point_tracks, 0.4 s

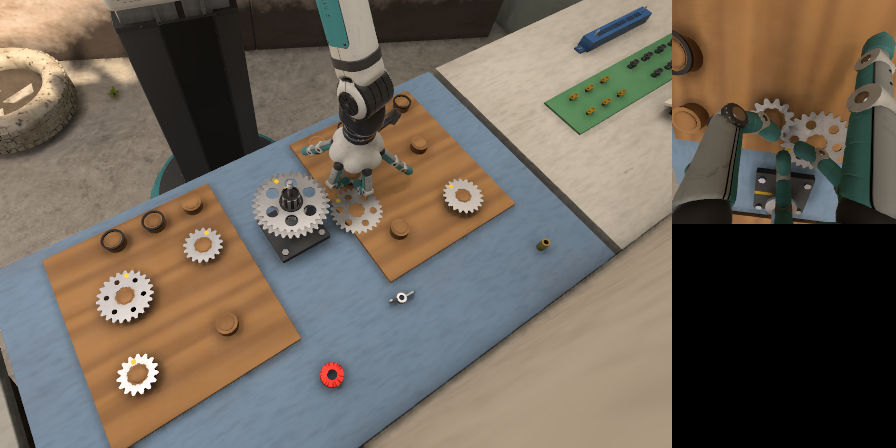R 35 -97 887, -4 44 90, -20 88 -44, 23, tips 0 -19 132, 111 -36 131, 11 16 133, -12 15 133, -110 -36 132. Base. Camera 770, 5 -47 -88
0: (356.7, 141.7, 0.780)
1: (353.6, 168.3, 0.897)
2: (349.8, 185.4, 0.878)
3: (0.000, -0.019, 0.132)
4: (0.111, -0.036, 0.131)
5: (0.011, 0.016, 0.133)
6: (-0.012, 0.015, 0.133)
7: (-0.110, -0.036, 0.132)
base: (0.000, 0.000, 0.000)

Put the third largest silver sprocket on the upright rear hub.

0: (356.7, 138.8, 0.772)
1: (353.4, 166.0, 0.889)
2: (349.6, 183.2, 0.871)
3: (0.000, -0.020, 0.132)
4: (0.113, -0.036, 0.129)
5: (0.011, 0.017, 0.133)
6: (-0.013, 0.016, 0.133)
7: (-0.114, -0.037, 0.128)
